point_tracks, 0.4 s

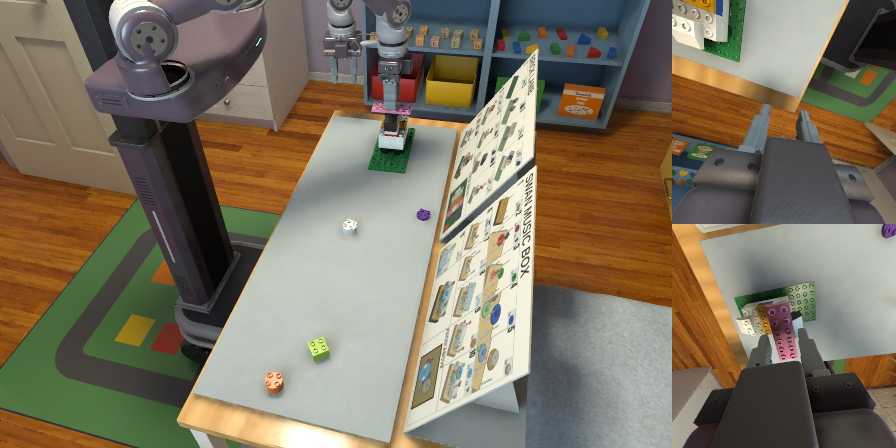R 137 -303 1293, 7 71 70, -24 69 -68, 40. L 23 -396 1436, 5 71 70, -99 -4 12, 40. Base. Camera 873, -6 -71 -70
0: (391.2, 52.4, 1.209)
1: (393.1, 92.1, 1.313)
2: (388.9, 105.2, 1.272)
10: (341.6, 34.0, 1.352)
11: (332.7, 76.6, 1.439)
12: (354.6, 76.8, 1.432)
base: (0.000, 0.000, 0.000)

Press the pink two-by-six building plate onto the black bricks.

0: (391.5, 58.1, 1.218)
1: (393.5, 97.0, 1.322)
2: (389.3, 110.2, 1.282)
10: (341.7, 34.1, 1.352)
11: (332.8, 76.7, 1.440)
12: (354.7, 76.8, 1.433)
